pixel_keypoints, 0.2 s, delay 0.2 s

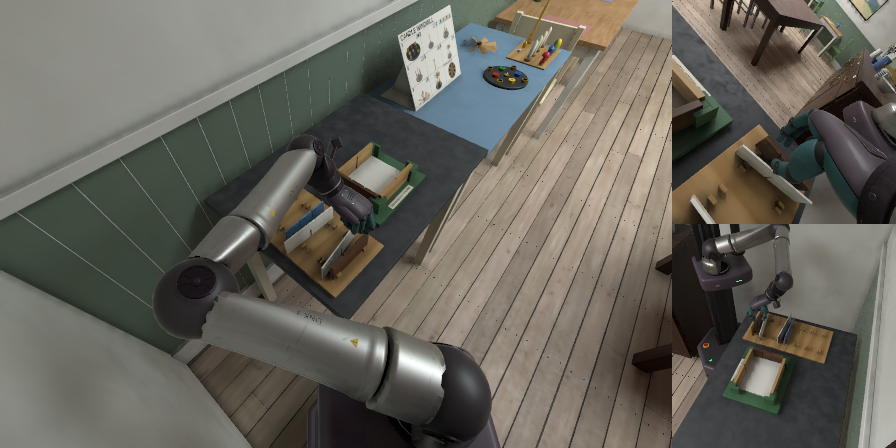R 48 1 756, 0 58 81, 92 32 -23, 27, tips 15 26 125, 24 68 126, 6 68 126, -10 41 66, -21 40 59. Camera 730, 0 -59 -81

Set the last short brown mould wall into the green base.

R519482477509517487525536472t500500500i500500500r500500500l500500500
